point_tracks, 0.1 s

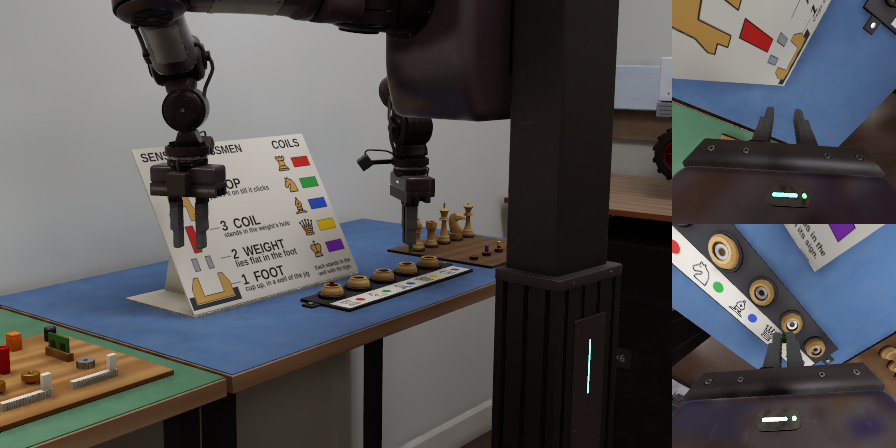R 139 25 1844, 0 98 18, -22 -18 96, 7. L -232 26 1549, 0 98 18, 96 5 -29, 28. Base. Camera 429, 0 -98 -18
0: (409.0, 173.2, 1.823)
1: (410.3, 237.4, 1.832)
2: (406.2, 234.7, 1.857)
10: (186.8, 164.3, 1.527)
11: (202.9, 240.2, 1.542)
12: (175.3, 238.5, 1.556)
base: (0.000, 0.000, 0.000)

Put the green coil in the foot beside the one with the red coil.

0: (390.8, 174.4, 1.787)
1: (391.6, 239.5, 1.799)
2: (388.7, 237.5, 1.818)
10: (186.6, 164.5, 1.527)
11: (202.7, 240.4, 1.542)
12: (175.1, 238.7, 1.556)
